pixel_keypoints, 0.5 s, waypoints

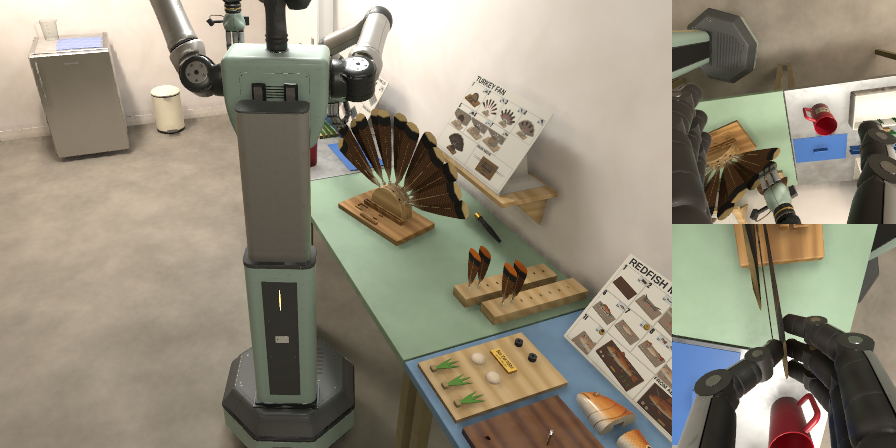R 23 -405 2170, 11 96 25, -80 23 -55, 0, tips 0 -8 144, 23 7 147, 0 6 147, -23 6 147. L -366 -629 1984, -1 84 54, -14 -54 83, 126, tips 0 76 145, 23 -74 147, 0 -74 147, -23 -74 147. Base. Camera 1120, 1 -84 -54

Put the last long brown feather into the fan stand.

R502305498507350498503351498t500509496i500497499m500491496r500495498 L398194500401237500401253500 B500500500
